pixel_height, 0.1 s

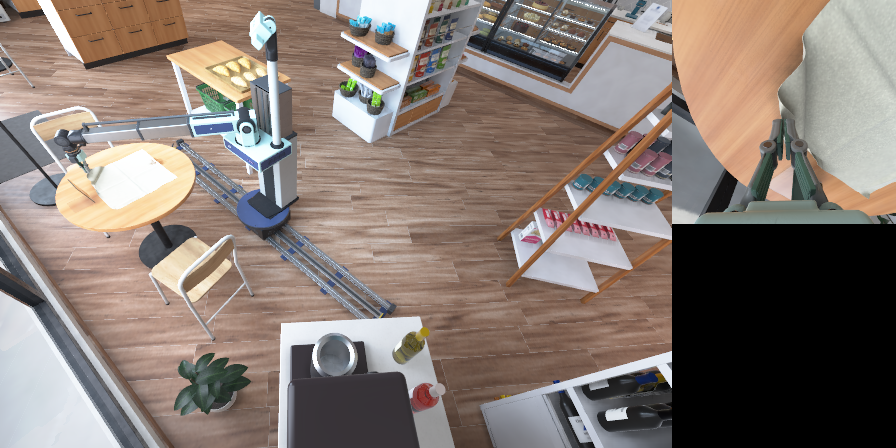R -1359 1343 1350, 0 100 0, 99 0 11, 1. Base. Camera 1411, 8 78 62, 99 -11 0

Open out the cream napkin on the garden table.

R083173036500500500499
